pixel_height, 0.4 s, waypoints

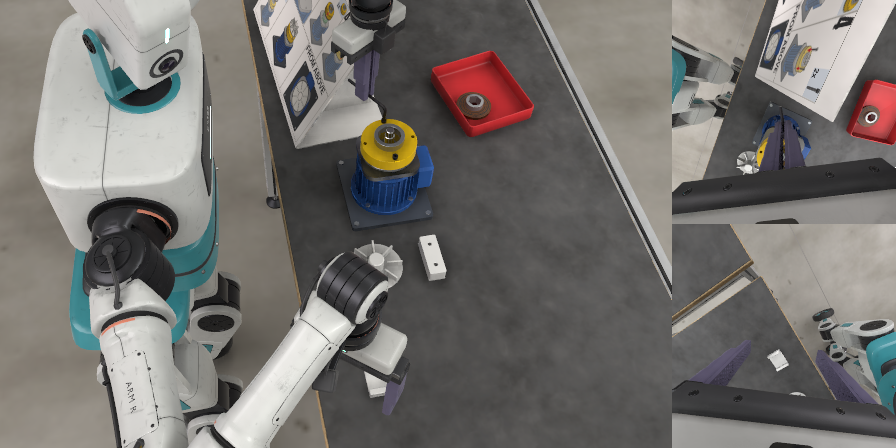R 30 983 404, 0 100 0, -88 0 48, 116. L 66 1017 968, 0 100 -1, 71 1 70, 4. Base. Camera 1212, 1 83 56, 100 -1 0

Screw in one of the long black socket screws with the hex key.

R346381229 L385084194501598499497
